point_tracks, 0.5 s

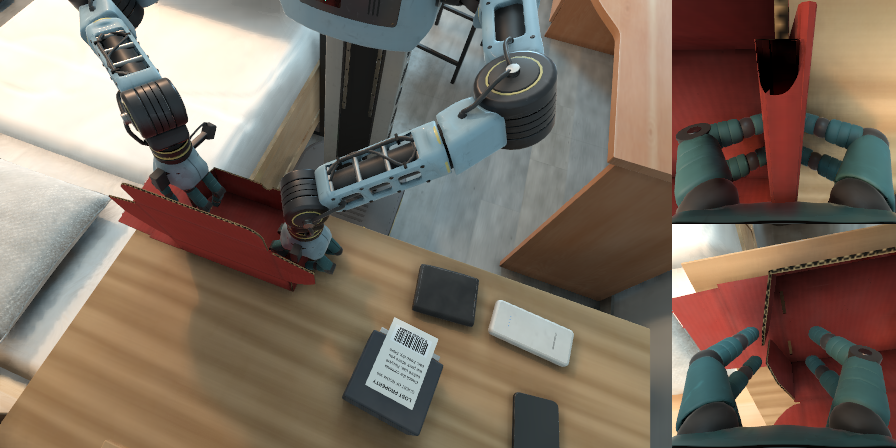R -265 -45 725, -6 53 85, 87 44 -21, 51, tips 19 -34 131, 19 34 131, -19 33 131, -19 -34 131. L -57 65 757, -5 46 89, 93 35 -12, 10, tips 19 14 110, 19 -13 108, -19 -13 108, -19 13 109. Base. Camera 699, 4 -46 -89
0: (175.1, 155.9, 0.624)
1: (178.5, 191.1, 0.733)
2: (208.8, 207.2, 0.718)
3: (0.019, -0.034, 0.131)
4: (0.019, 0.034, 0.131)
5: (-0.019, 0.033, 0.131)
6: (-0.019, -0.034, 0.131)
10: (304.7, 229.1, 0.650)
11: (312.9, 259.2, 0.755)
12: (298.5, 253.7, 0.758)
13: (0.019, 0.014, 0.110)
14: (0.019, -0.013, 0.108)
15: (-0.019, -0.013, 0.108)
16: (-0.019, 0.013, 0.109)
base: (0.000, 0.000, 0.000)

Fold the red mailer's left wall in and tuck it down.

0: (142.9, 147.2, 0.612)
1: (171.3, 174.8, 0.734)
2: (173.6, 205.7, 0.700)
3: (0.019, -0.033, 0.131)
5: (-0.019, 0.033, 0.130)
10: (303.7, 232.6, 0.661)
11: (316.1, 263.0, 0.765)
12: (295.1, 255.0, 0.771)
13: (0.019, 0.013, 0.109)
14: (0.019, -0.028, 0.119)
15: (-0.019, -0.026, 0.117)
16: (-0.019, 0.013, 0.110)
